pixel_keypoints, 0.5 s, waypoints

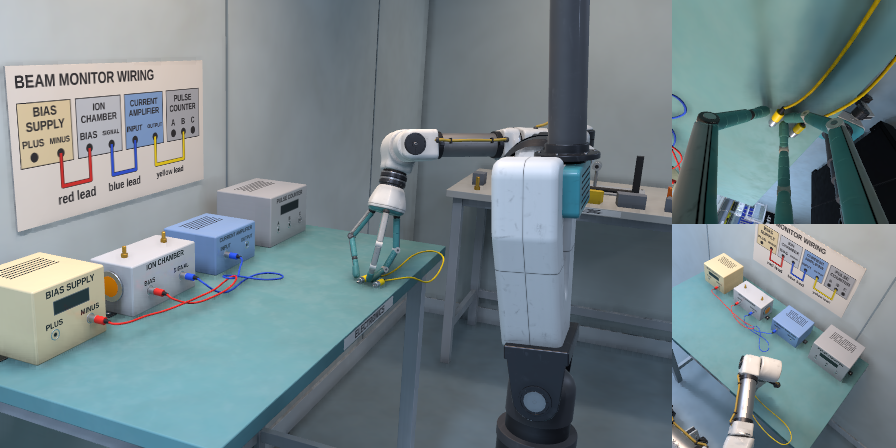R 74 114 1575, -24 97 -5, 84 18 -51, 17, tips 0 -31 199, 6 3 199, -6 3 200. Base. Camera 525, 4 -97 -26

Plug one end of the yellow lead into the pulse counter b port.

R545502501524578502541585500t500499500i506502504m501500500 B500500500
